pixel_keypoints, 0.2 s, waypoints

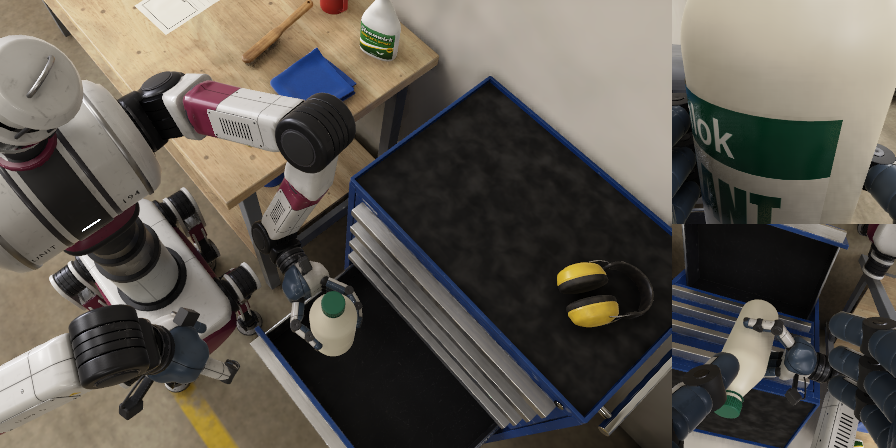R -185 191 804, 25 25 94, -85 -41 34, 57, tips 0 -38 145, 23 36 146, 0 36 146, -23 36 146. L 0 199 1029, 54 77 -33, -84 49 -22, 70, tips 0 44 144, 23 -43 147, 0 -43 147, -23 -43 147. Camera 2048, 1 -41 -91

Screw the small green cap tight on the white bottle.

R357684531412713529367680525t500500499i500500500m500500500r500500500 L450603507461698508496670503t500466493i500524496m500524496r500524496
